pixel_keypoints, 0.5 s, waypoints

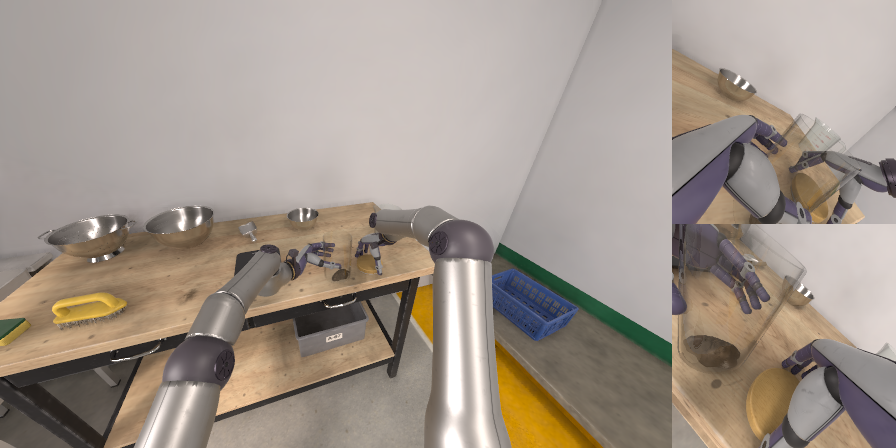R 126 145 858, 0 87 49, -50 -42 76, 106, tips 17 -12 135, 28 115 137, 6 116 138, -18 116 134. L -9 115 788, 94 14 31, 21 48 -85, 91, tips 18 0 137, 28 -109 138, 6 -107 138, -17 -104 134. Camera 571, 0 -87 -49

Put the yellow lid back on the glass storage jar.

R534516502541569507523544497t500507501i500497500m500497500r500497500 L463543502499561510494537494t499460497i506519502m499515499r495505501
